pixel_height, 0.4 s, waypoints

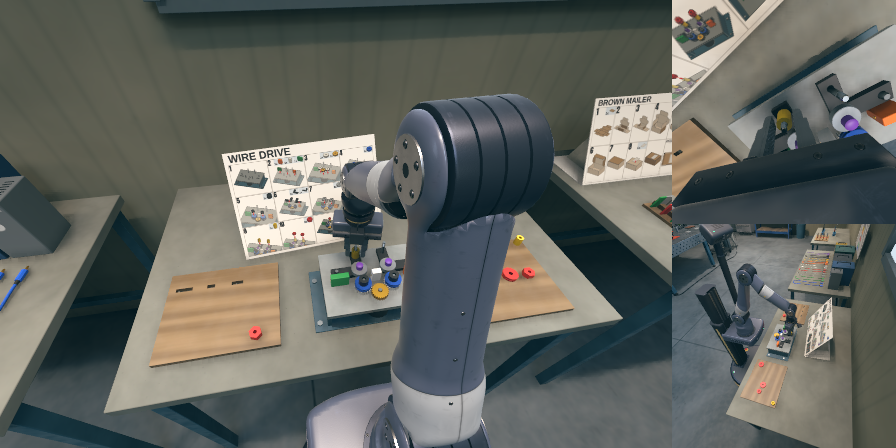R 49 569 455, 0 100 0, 100 0 -9, 27. Base. Head -10 46. Camera 677, 0 72 70, 100 0 0

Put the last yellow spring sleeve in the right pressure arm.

R358242136500500500500 B500500500
